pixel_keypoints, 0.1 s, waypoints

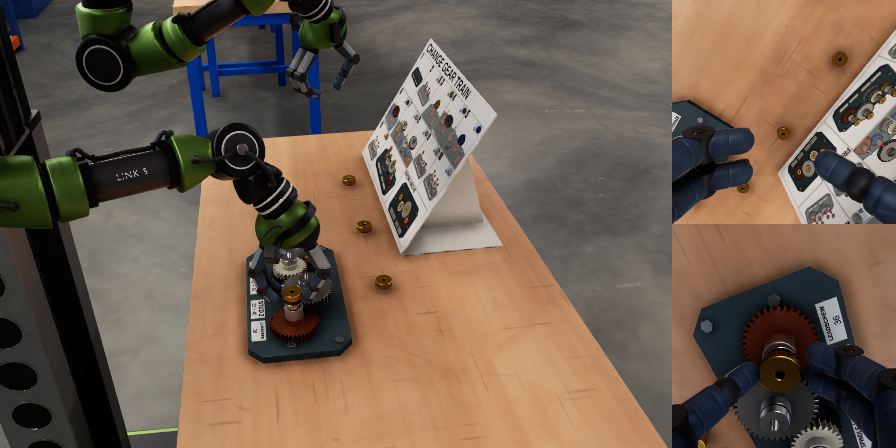R -67 100 995, 1 85 53, -99 -7 12, 33, tips 0 -26 145, 12 24 147, -12 24 146. L -20 -240 1216, 2 85 53, 80 -34 50, 38, tips 0 28 130, 12 -27 130, -12 -27 131. Base. Camera 698, -2 -85 -53

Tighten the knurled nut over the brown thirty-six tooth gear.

R451496499472595506440600494t500500500i500499500m500500500 L486206501500299500476309502t500500500i500501500m500500500
